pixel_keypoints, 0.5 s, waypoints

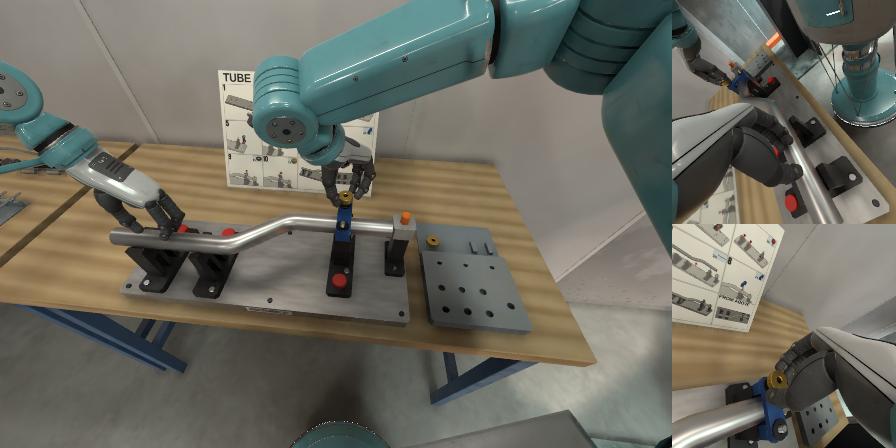R 19 -54 466, 1 67 74, 77 -48 42, 28, tips 15 24 125, 22 67 126, 4 66 125. L -316 8 435, -17 65 74, -98 -13 -11, 30, tips 15 -24 125, 24 -70 125, 6 -69 125. Base. Camera 1338, 0 -67 -75

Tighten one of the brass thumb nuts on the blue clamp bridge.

R511363502512469484506441516t500498500i500503500m500504500 L287426511300504507334511509t500500500i500496501m500499501 B500500500
